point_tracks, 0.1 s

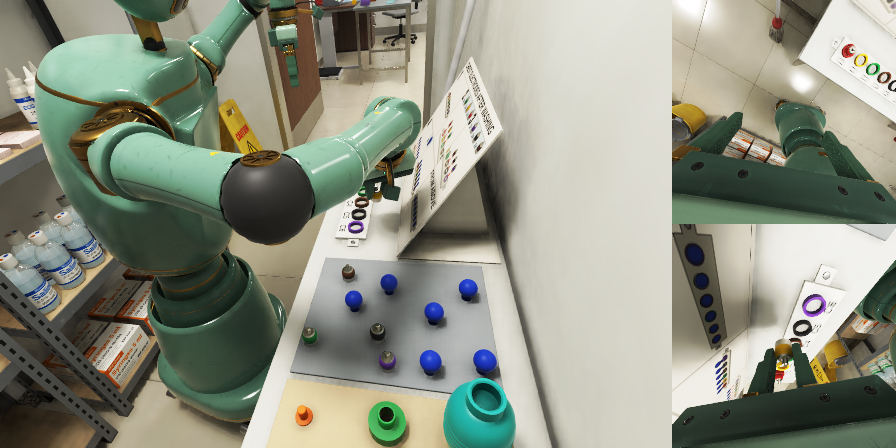R 86 -70 745, -1 44 90, -96 25 -14, 23. L -110 -392 924, 11 79 61, 10 60 -79, 110. Camera 489, -11 -79 -61
0: (383.4, 155.9, 0.637)
1: (385.1, 187.9, 0.748)
2: (366.1, 192.8, 0.742)
10: (284.5, 23.1, 0.852)
11: (293.7, 81.4, 0.873)
12: (293.2, 68.4, 0.976)

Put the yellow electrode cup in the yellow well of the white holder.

0: (386.4, 150.1, 0.654)
1: (381.5, 183.1, 0.765)
2: (367.8, 188.0, 0.756)
10: (284.5, 23.1, 0.852)
11: (293.6, 81.4, 0.873)
12: (293.2, 68.5, 0.976)
